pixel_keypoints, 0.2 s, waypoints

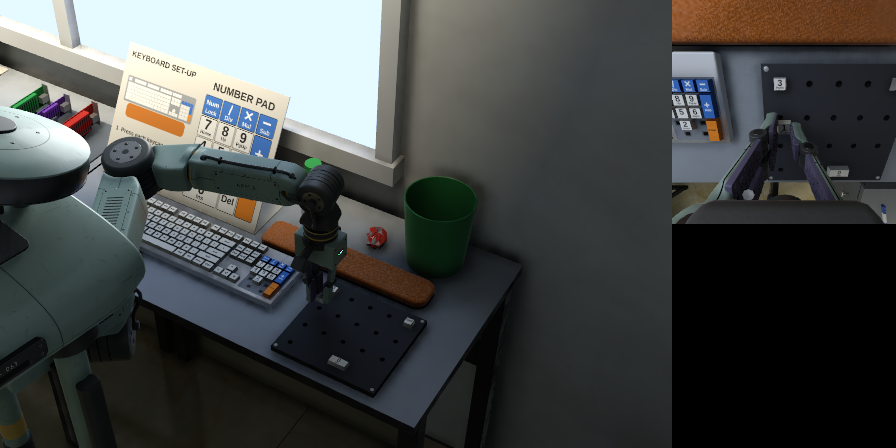R -28 128 1857, 0 76 65, 86 34 -39, 15. Base. Camera 2169, 1 -76 -65

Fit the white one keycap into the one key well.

R460515511454581510467589511 B500500500
